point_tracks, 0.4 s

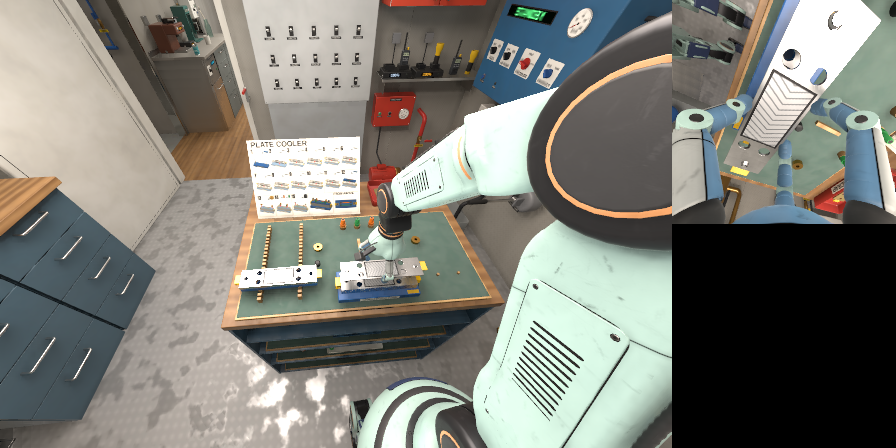R 129 115 642, 0 66 75, -8 -75 66, 69, tips 0 -47 147, 34 21 147, -34 22 147. Base. Head -5 49. Camera 680, 0 -66 -75
0: (387.1, 237.4, 0.552)
1: (383.3, 277.1, 0.613)
2: (376.7, 250.1, 0.672)
3: (0.000, -0.047, 0.147)
4: (0.034, 0.021, 0.147)
5: (-0.034, 0.022, 0.147)
base: (0.000, 0.000, 0.000)
head: (-0.080, 0.849)

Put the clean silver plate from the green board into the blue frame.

0: (386.6, 239.6, 0.559)
1: (382.3, 276.3, 0.625)
2: (376.9, 253.9, 0.674)
3: (0.000, -0.030, 0.144)
4: (0.030, 0.012, 0.145)
5: (-0.030, 0.012, 0.145)
